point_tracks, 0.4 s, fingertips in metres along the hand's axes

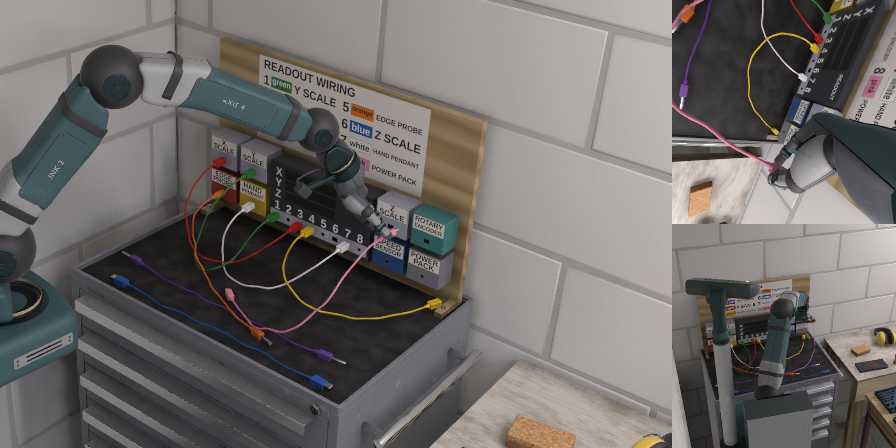R 85 17 1843, 64 77 -4, -3 7 100, 1, tips 12 28 125, 18 49 120, 5 40 64. Base. Camera 1118, 6 -87 -48
0: (339.7, 181.5, 1.847)
1: (382.7, 232.3, 1.832)
2: (381.8, 233.1, 1.853)
3 thumb: (0.012, 0.028, 0.125)
4 index: (0.018, 0.049, 0.120)
5 middle: (0.005, 0.040, 0.064)
base: (0.000, 0.000, 0.000)

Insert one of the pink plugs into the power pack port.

0: (352.2, 201.8, 1.884)
1: (396.7, 249.8, 1.873)
2: (394.4, 251.3, 1.892)
3 thumb: (0.016, 0.045, 0.121)
4 index: (0.019, 0.039, 0.115)
